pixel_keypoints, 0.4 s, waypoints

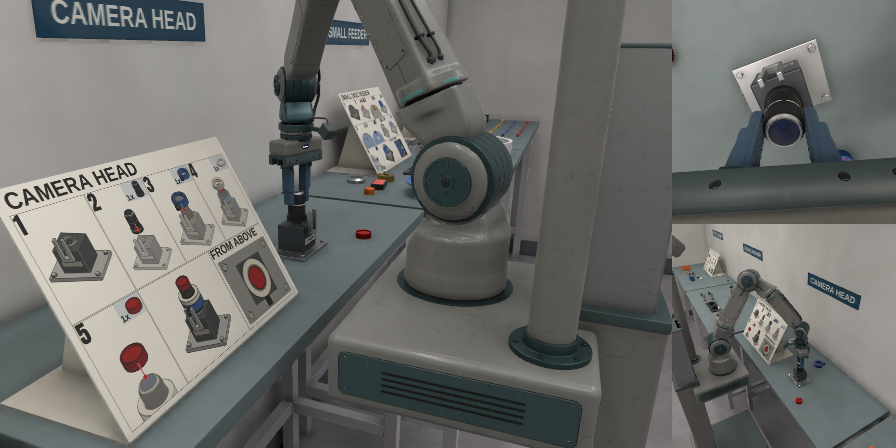R -81 -55 1157, -1 95 30, -61 23 -76, 35. Base. Camera 409, 1 -95 -30

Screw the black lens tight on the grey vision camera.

R460371500471453506449463493
